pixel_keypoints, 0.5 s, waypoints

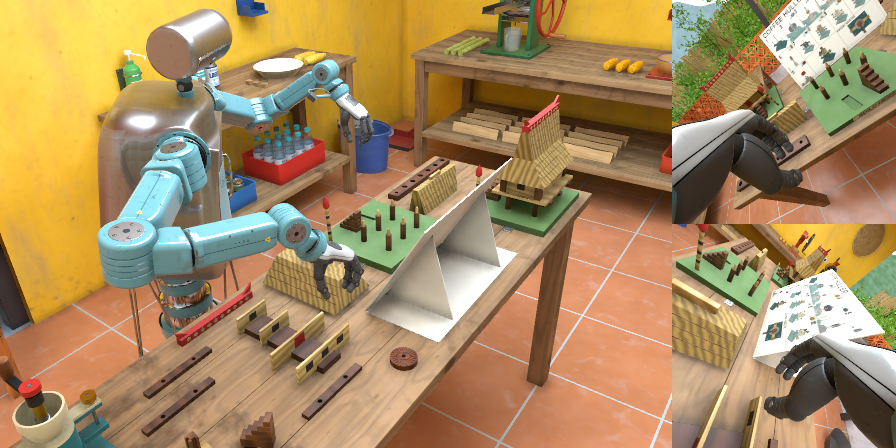R 3 136 1262, 5 87 49, 84 -30 45, 36, tips 15 21 124, 24 72 125, 7 73 125. L 62 -260 1861, 5 86 50, -87 -21 45, 27, tips 16 -26 124, 24 -68 126, 6 -68 125. Base. Camera 1641, -5 -87 -50

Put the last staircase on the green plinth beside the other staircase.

R450617373449708373462682387t500500499i500500500m500501500 L518317500512371500526374500t500499500i500500500m500500500
